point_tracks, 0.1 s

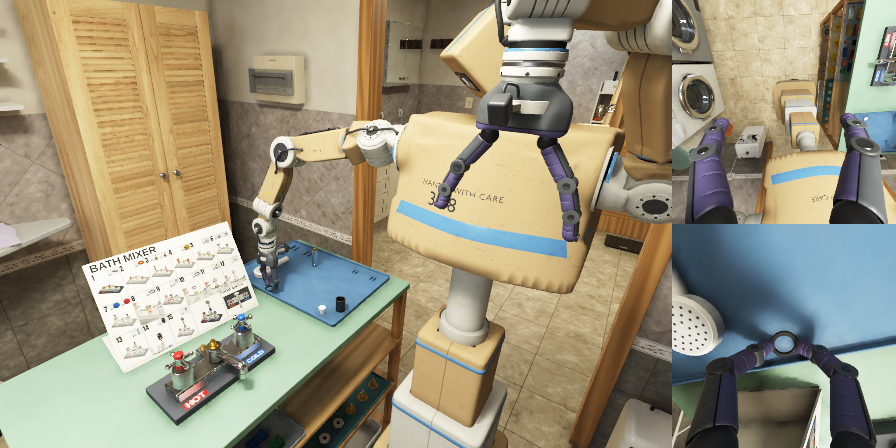R -236 219 1323, -1 91 41, 62 33 -72, 23, tips 0 -19 145, 0 21 146. L 198 -14 442, -2 92 39, -78 -26 57, 126, tips 0 75 146, 0 -74 147. Base. Camera 759, 1 -91 -40
0: (267.0, 254.7, 1.274)
1: (266.2, 281.5, 1.339)
2: (272.1, 286.8, 1.308)
3: (0.000, -0.019, 0.145)
4: (0.000, 0.021, 0.146)
10: (522.6, 107.1, 0.395)
11: (442.6, 197.9, 0.484)
12: (570.0, 228.1, 0.401)
13: (0.000, 0.075, 0.146)
14: (0.000, -0.074, 0.147)
base: (0.000, 0.000, 0.000)

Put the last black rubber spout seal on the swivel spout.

0: (267.0, 255.0, 1.275)
1: (267.4, 282.8, 1.333)
2: (270.9, 286.0, 1.315)
3: (0.000, -0.015, 0.144)
4: (0.000, 0.012, 0.144)
10: (523.1, 107.2, 0.395)
11: (443.0, 198.1, 0.484)
12: (570.5, 228.3, 0.401)
